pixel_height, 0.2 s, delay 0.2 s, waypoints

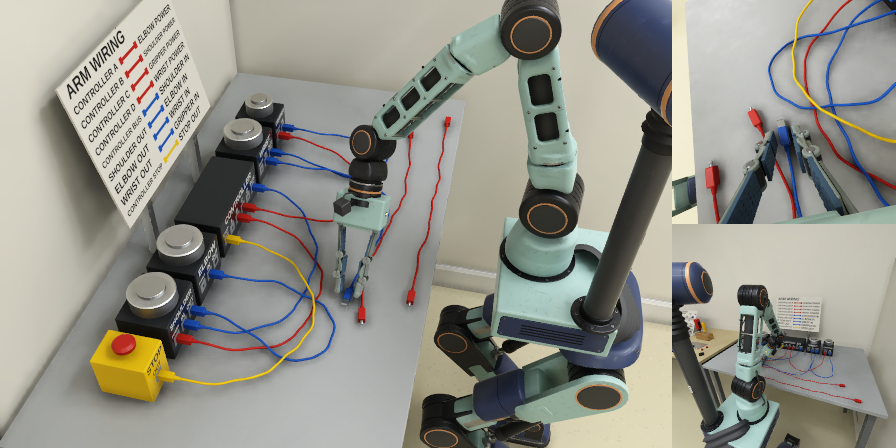R 23 1025 921, -16 86 -48, -95 0 31, 25. Base. Camera 1055, 0 68 73, 100 0 0

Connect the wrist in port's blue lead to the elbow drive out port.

R348283030500500500475 B500500500
